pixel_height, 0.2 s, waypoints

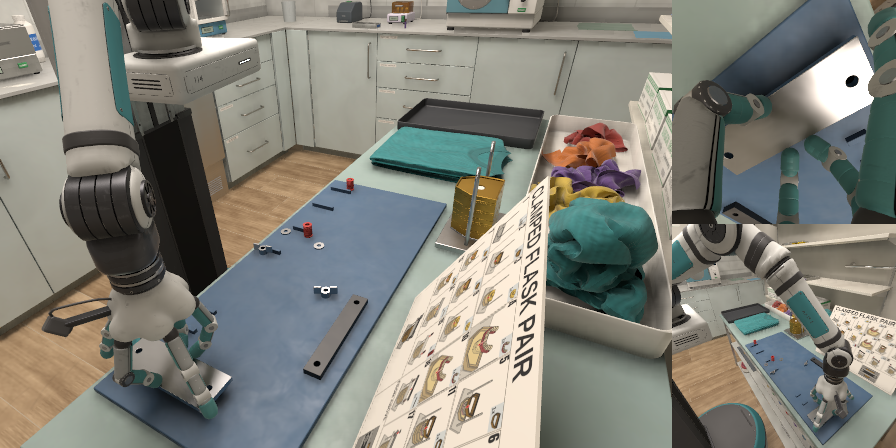R -242 452 361, 0 100 0, 48 0 88, 44, tips 0 -30 144, 96 -31 142, 13 27 144, -12 27 144, -99 -32 141. Base. Camera 496, -2 54 84, 100 4 0

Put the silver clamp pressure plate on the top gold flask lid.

R169353060500500500485t500526486i494502503m492480489r508479489l500500499
